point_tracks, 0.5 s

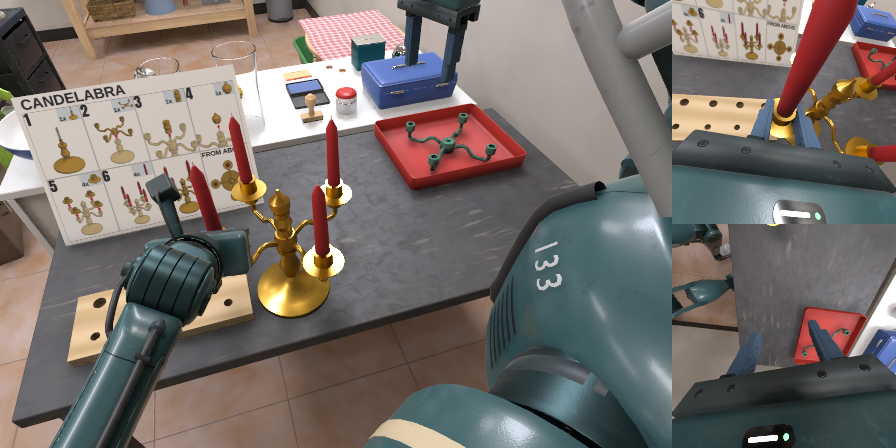R 143 -245 634, 3 70 71, -60 -55 58, 65. L -166 19 577, -9 -17 98, 99 -10 7, 27. Base. Camera 635, -3 -70 -71
0: (439.8, -24.5, 0.549)
1: (449.4, 73.2, 0.610)
2: (408.7, 54.8, 0.659)
10: (195.0, 259.0, 0.459)
11: (233.4, 235.1, 0.578)
12: (199.0, 238.7, 0.575)
base: (0.000, 0.000, 0.000)

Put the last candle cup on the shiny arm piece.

0: (439.9, -24.5, 0.549)
1: (449.5, 73.2, 0.610)
2: (408.8, 54.8, 0.659)
10: (196.0, 261.4, 0.462)
11: (224.2, 238.1, 0.581)
12: (209.5, 239.7, 0.579)
